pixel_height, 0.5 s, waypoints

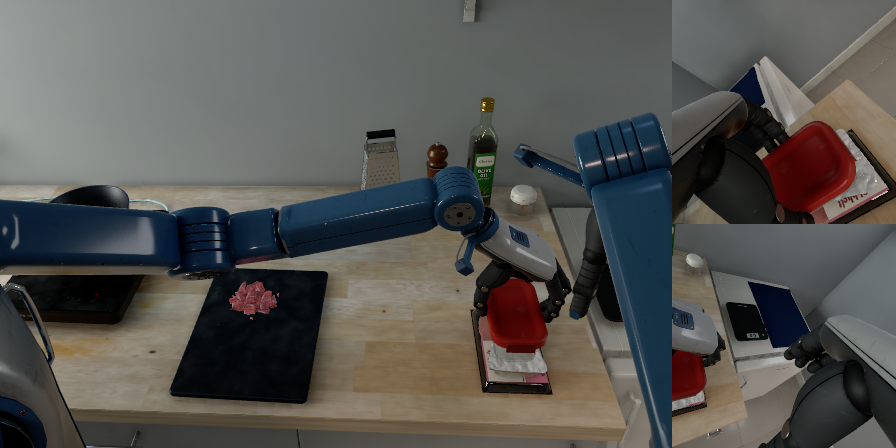R 355 569 632, 0 100 0, 76 0 65, 136, tips 21 -15 175, 30 148 177, 6 149 178, -18 150 173, -40 147 146. L 295 801 812, 1 99 10, -100 0 7, 93, tips 21 -9 177, 34 -123 178, 9 -123 178, -15 -61 79, -31 -60 72. Camera 916, -3 59 81, 100 4 0

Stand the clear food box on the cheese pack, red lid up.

R611276347500500500500t500500500 L515300133500500500506t500504500i500497500m500497500r500499500l501501500
